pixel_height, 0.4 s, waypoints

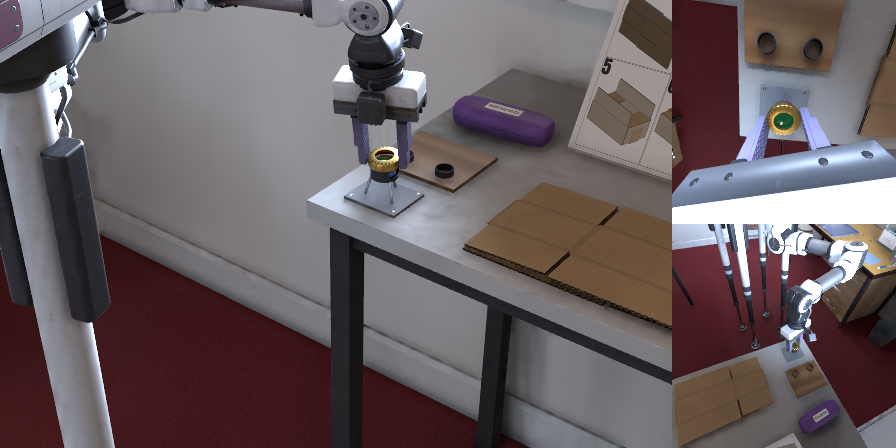R 60 719 1297, 8 99 10, 94 -5 -33, 44. Base. Camera 785, 0 54 84, 100 1 0

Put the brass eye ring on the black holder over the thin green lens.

R384155064489500509492 B500500500
